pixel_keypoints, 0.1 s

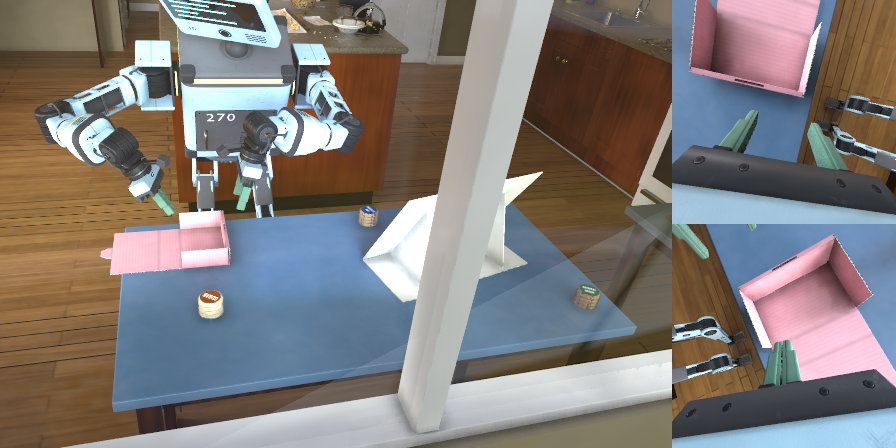R -438 -39 1492, 44 72 53, 3 58 -81, 0. L -261 -71 1536, -33 83 46, -25 -54 80, 70. Base. Camera 882, 8 -84 -53

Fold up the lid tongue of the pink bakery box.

R300425498330471502328481497 L409403498397449498399474498 B500500500
